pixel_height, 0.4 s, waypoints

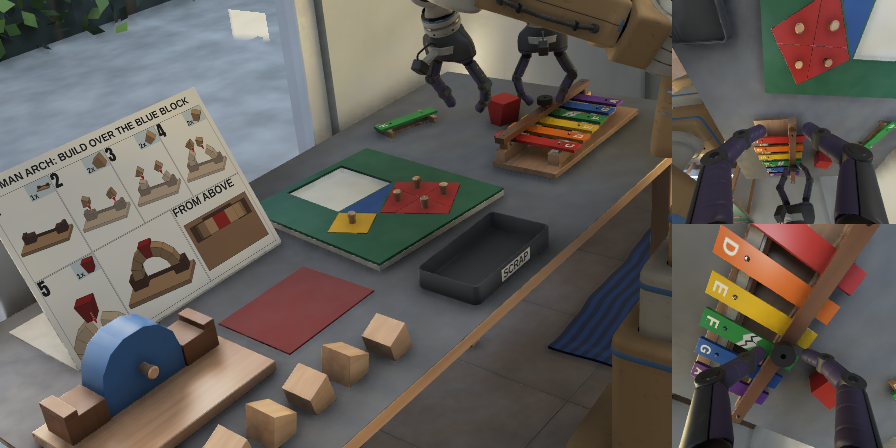R 322 666 1712, 1 100 0, -98 0 21, 41, tips 0 -29 146, 0 28 147. L 145 567 1479, 19 96 22, -75 0 66, 41, tips 0 29 146, 0 -29 146. Base. Camera 749, -6 46 89, 99 13 0

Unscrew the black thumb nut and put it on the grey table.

R544097082499506501491t500505499i500493499 L464101183500500500501t500500499i500500500 B500500500
